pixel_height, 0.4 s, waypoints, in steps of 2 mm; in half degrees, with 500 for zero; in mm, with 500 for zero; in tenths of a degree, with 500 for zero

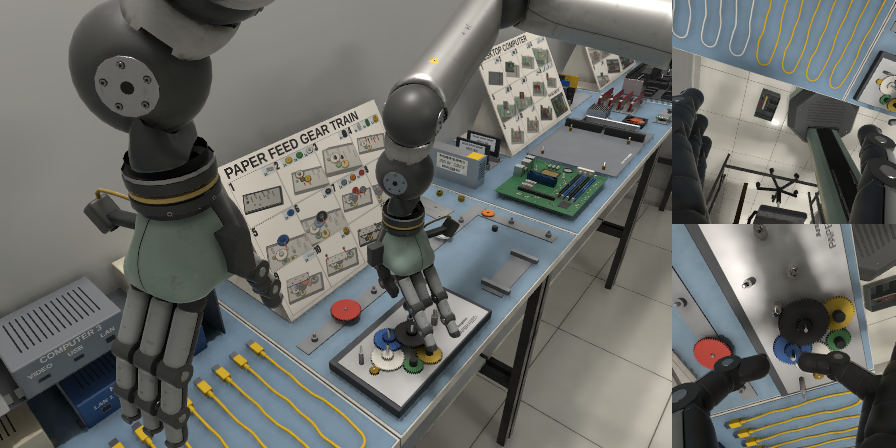R 76 532 577, 0 100 0, 50 0 -87, 21, tips 0 -20 129, 23 99 133, 0 18 131, -23 103 129. L -115 307 286, 0 100 0, 49 0 87, 126, tips 0 76 145, 23 -74 147, 0 -74 147, -23 -74 147. Base. Camera 1426, -3 55 84, 100 5 0

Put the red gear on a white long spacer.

R399300447500500500499t500499500i500504496m500500500r500500501 L218346560 B500500500
